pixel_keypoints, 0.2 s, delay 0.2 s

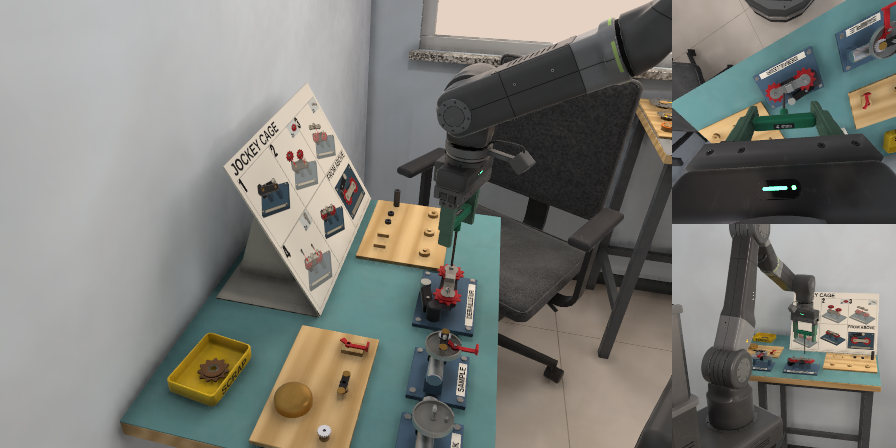R 198 5 907, 0 85 53, -58 43 -69, 75. Base. Camera 635, 1 -85 -53

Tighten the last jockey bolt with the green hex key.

R628406487609486491628528485 B500500500
